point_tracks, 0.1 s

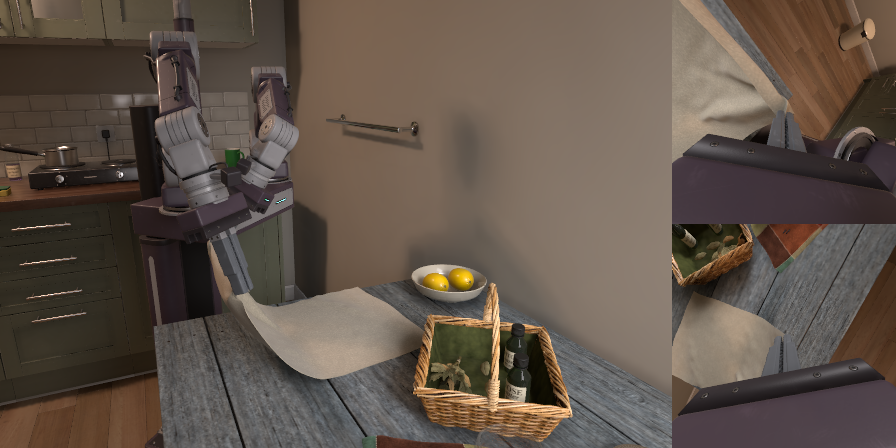R -155 101 772, 32 94 15, -46 29 -84, 3. L -256 30 1033, -51 85 12, -76 -52 39, 2. Camera 1297, -1 -96 -27
0: (214.8, 215.8, 0.754)
1: (245.2, 281.5, 0.781)
2: (236.6, 287.1, 0.762)
10: (245.3, 189.9, 1.018)
11: (215.1, 234.0, 1.037)
12: (221.9, 239.4, 1.028)

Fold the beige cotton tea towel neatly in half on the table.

0: (196.4, 243.5, 0.753)
1: (226.2, 308.6, 0.782)
2: (216.2, 315.2, 0.761)
10: (235.2, 214.7, 1.020)
11: (200.8, 255.3, 1.036)
12: (206.4, 260.9, 1.028)
